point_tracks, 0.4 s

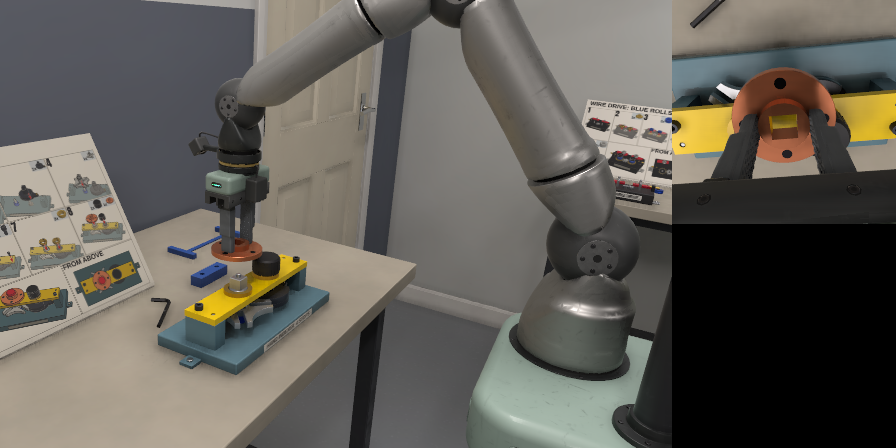R -163 27 976, -8 94 33, 46 -26 85, 39. Camera 1360, 8 -94 -33
0: (237.9, 168.7, 0.936)
1: (225.3, 244.6, 0.950)
2: (246.8, 234.4, 1.001)

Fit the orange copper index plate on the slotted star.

0: (239.6, 178.2, 0.894)
1: (228.3, 256.5, 0.912)
2: (247.0, 247.1, 0.954)
